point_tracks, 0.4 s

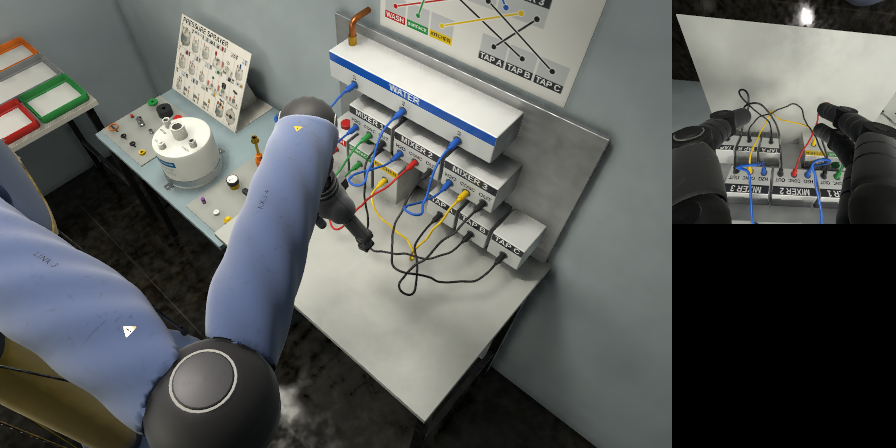R 16 13 1036, 22 44 87, -73 -51 45, 85, tips 0 -55 176, 15 53 177, -15 53 178. Base. Camera 1961, -6 -60 -80
0: (329.4, 202.0, 0.931)
1: (360.9, 242.1, 1.012)
2: (324.5, 216.5, 1.059)
3: (0.000, -0.055, 0.176)
4: (0.015, 0.053, 0.177)
5: (-0.015, 0.053, 0.178)
base: (0.000, 0.000, 0.000)

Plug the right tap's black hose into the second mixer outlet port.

0: (322.0, 205.0, 0.920)
1: (355.4, 245.8, 1.000)
2: (318.0, 217.9, 1.049)
3: (0.000, -0.057, 0.176)
4: (0.015, 0.054, 0.178)
5: (-0.015, 0.056, 0.178)
